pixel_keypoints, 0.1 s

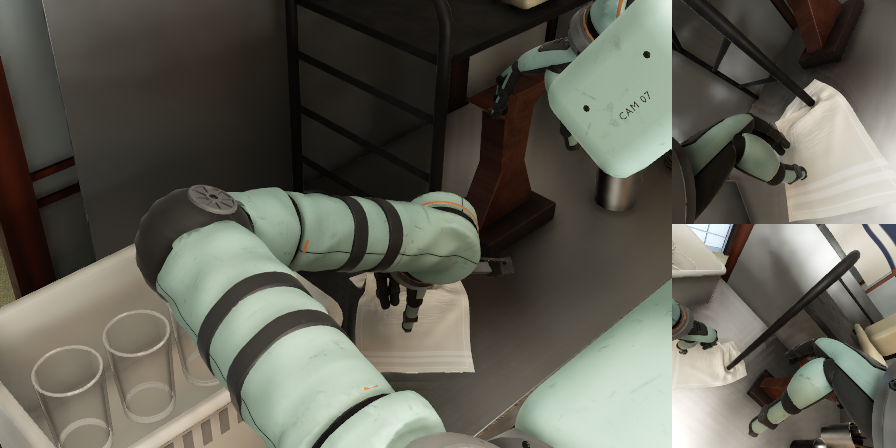R 218 -109 981, 1 81 59, -67 -43 60, 81, tips 13 -10 103, 18 89 104, 3 90 105. L 75 102 1060, -5 82 57, 32 55 -77, 30, tips 15 -18 106, 16 -61 104, 3 -59 105. Camera 1604, -1 -81 -59

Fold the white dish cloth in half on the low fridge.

R710198500733377500660327500 L590522480589669480576623485t499500499i500500500m500499500
